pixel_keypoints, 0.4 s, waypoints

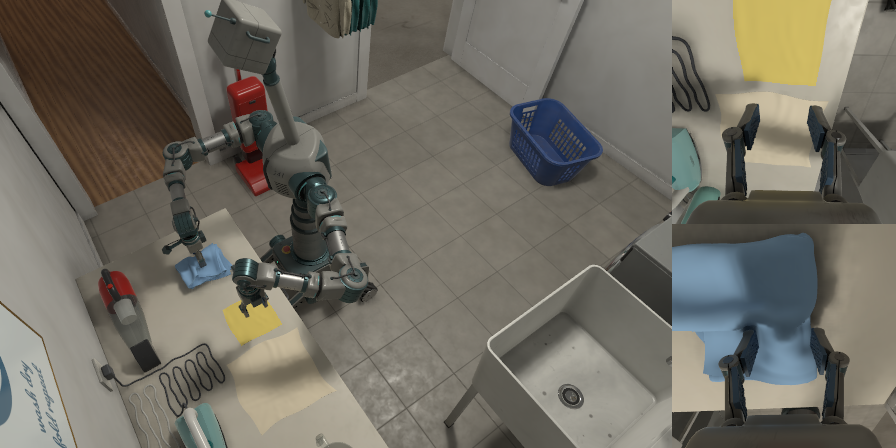R -518 127 1801, 0 60 80, -53 -68 51, 59. L -260 269 1531, -1 60 80, 84 -43 33, 54. Base. Camera 2310, 0 -60 -80

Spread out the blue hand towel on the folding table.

R353514494365555493356529496 L414596500429615500409631500 B500500500
